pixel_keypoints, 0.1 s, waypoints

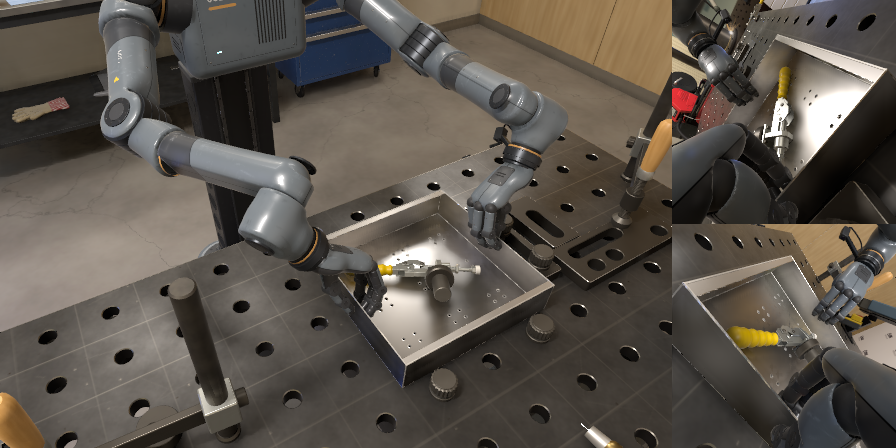R 27 130 810, 16 88 44, 87 -34 36, 3, tips 15 39 122, 25 59 126, 6 60 125, -14 60 122. L 283 22 918, 16 89 43, 86 -34 37, 4, tips 15 -38 122, 24 -58 125, 6 -59 125, -14 -59 121. Camera 691, 0 -74 -67

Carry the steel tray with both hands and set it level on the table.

R504528507505630503526616510t501491501i501507499m500505500r500504499 L648432506658516509642527502t501509501i501494500m500495500r499495500
